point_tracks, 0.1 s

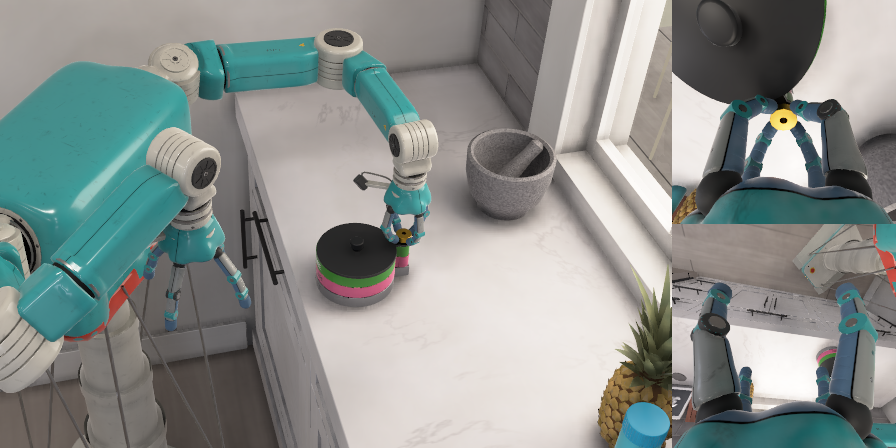R -191 85 1304, -2 75 66, 35 -61 71, 126, tips 0 -73 123, 72 0 123, 0 72 123, -72 0 123. L 128 18 1787, -3 75 66, -54 -57 63, 24, tips 0 18 123, 19 0 123, 0 -19 123, -18 0 123. Base. Camera 1284, 2 -75 -66
0: (188.5, 218.8, 1.225)
1: (169.8, 321.7, 1.252)
2: (218.8, 251.5, 1.355)
3: (0.000, -0.073, 0.123)
4: (0.072, 0.000, 0.123)
5: (0.000, 0.072, 0.123)
6: (-0.072, 0.000, 0.123)
10: (408.0, 182.6, 1.708)
11: (396.4, 226.0, 1.801)
12: (409.9, 239.3, 1.774)
13: (0.000, 0.018, 0.123)
14: (0.019, 0.000, 0.123)
15: (0.000, -0.019, 0.123)
16: (-0.018, 0.000, 0.123)
base: (0.000, 0.000, 0.000)

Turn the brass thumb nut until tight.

0: (188.1, 218.8, 1.225)
1: (169.4, 321.7, 1.252)
2: (218.4, 251.5, 1.355)
10: (408.0, 182.0, 1.707)
11: (398.5, 227.7, 1.795)
12: (407.8, 236.4, 1.777)
13: (0.000, 0.011, 0.119)
14: (0.011, 0.001, 0.120)
15: (-0.001, -0.009, 0.118)
16: (-0.011, 0.001, 0.120)
